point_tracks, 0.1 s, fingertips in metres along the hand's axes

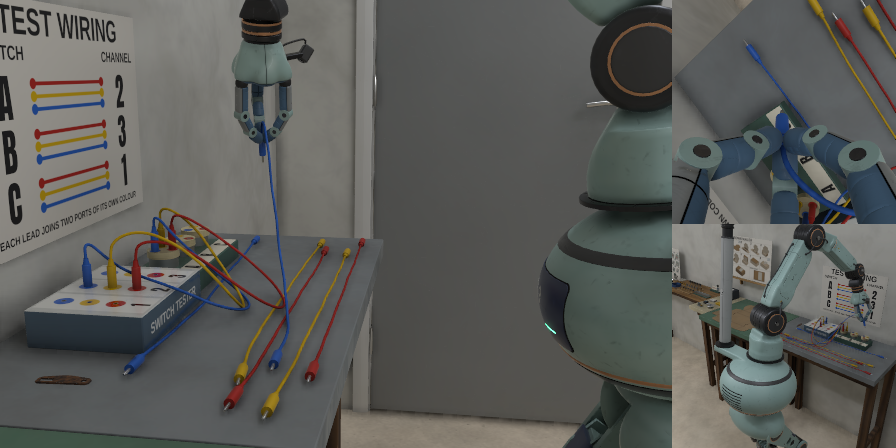R -119 -145 1099, -6 87 48, 25 48 -84, 0, tips 0 -10 146, 7 4 146, -5 4 147. Base. Camera 308, 0 -98 -22
0: (260.6, 57.7, 1.041)
1: (259.4, 129.9, 1.107)
2: (261.4, 134.6, 1.090)
3 thumb: (0.000, -0.010, 0.146)
4 index: (0.007, 0.004, 0.146)
5 middle: (-0.005, 0.004, 0.147)
base: (0.000, 0.000, 0.000)

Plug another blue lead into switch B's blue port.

0: (219.7, 55.0, 1.022)
1: (218.5, 132.6, 1.074)
2: (220.8, 136.2, 1.054)
3 thumb: (0.000, 0.003, 0.139)
4 index: (-0.010, -0.005, 0.135)
5 middle: (0.012, -0.007, 0.134)
